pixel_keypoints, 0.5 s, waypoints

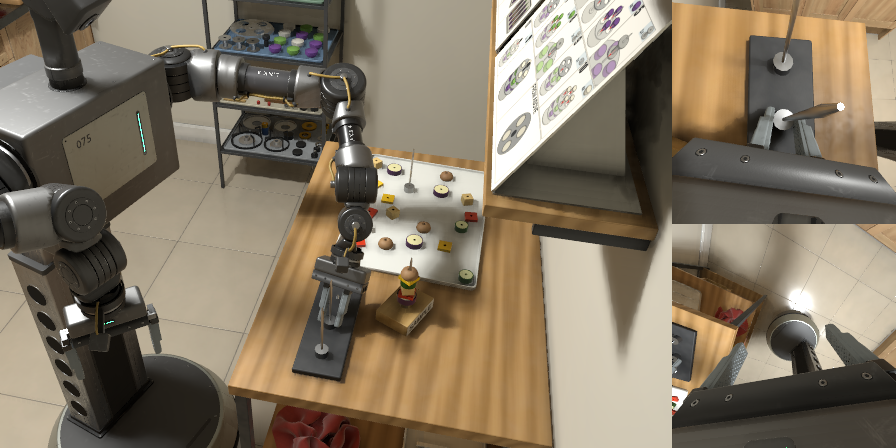R -346 212 1036, -3 77 63, -89 26 -36, 110. L -11 197 1367, -24 96 14, -92 -27 29, 27. Base. Camera 1053, 3 -77 -63

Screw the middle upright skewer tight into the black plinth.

R268619500 L512560495489635498498641501 B500500500
